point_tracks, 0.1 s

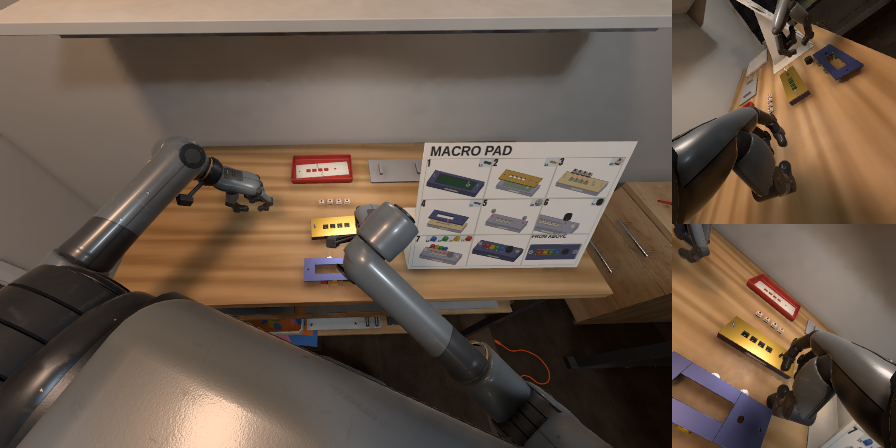R 66 34 621, 0 57 82, 0 -82 57, 9, tips 17 28 108, 26 64 109, 6 44 75, -13 41 66. L -217 -39 685, 0 56 83, -97 21 -14, 10, tips 17 -28 107, 26 -65 109, 6 -43 74, -13 -40 66. Head 22 56. Camera 596, 0 -56 -83
0: (367.3, 206.1, 0.522)
1: (362.8, 242.6, 0.612)
2: (362.0, 232.2, 0.629)
3: (0.017, 0.028, 0.108)
4: (0.026, 0.064, 0.109)
5: (0.006, 0.044, 0.075)
6: (-0.013, 0.041, 0.066)
10: (239.1, 176.2, 0.586)
11: (247.4, 209.4, 0.683)
12: (258.9, 207.2, 0.687)
13: (0.017, -0.028, 0.107)
14: (0.026, -0.065, 0.109)
15: (0.006, -0.043, 0.074)
16: (-0.013, -0.040, 0.066)
head: (0.382, 0.978)

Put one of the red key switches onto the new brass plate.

0: (363.4, 196.3, 0.539)
1: (359.4, 232.6, 0.631)
2: (359.0, 222.6, 0.647)
4: (0.026, 0.065, 0.109)
6: (-0.013, 0.040, 0.066)
10: (239.3, 176.2, 0.586)
11: (247.4, 209.4, 0.683)
12: (259.0, 207.2, 0.688)
13: (0.017, -0.027, 0.107)
14: (0.026, -0.066, 0.108)
